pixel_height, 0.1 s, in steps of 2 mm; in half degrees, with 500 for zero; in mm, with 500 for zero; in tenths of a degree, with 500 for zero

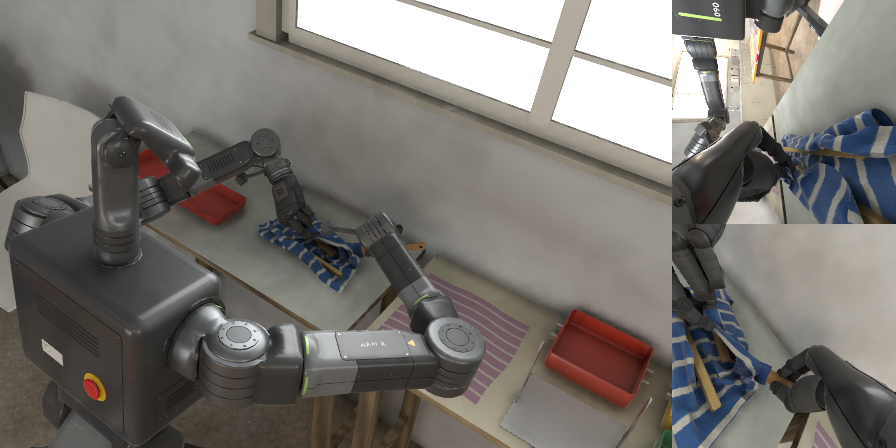R 150 925 1014, 6 98 16, 20 -17 97, 0, tips 28 47 122, 26 59 127, 7 54 126, -10 43 56, -22 42 51. L 0 922 1075, 67 74 -6, 9 0 100, 0, tips 4 -48 121, 21 -40 122, 8 -57 131, -10 -43 56, -22 -41 51. Base. Camera 1757, 4 64 77, 100 -7 0

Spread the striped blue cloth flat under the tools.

R379254415500503498500t493531481i492474488m497480488r500500500l501499500 L305229417500500501500t516465479i495512493m495531481r500500500l501501501 B500500500
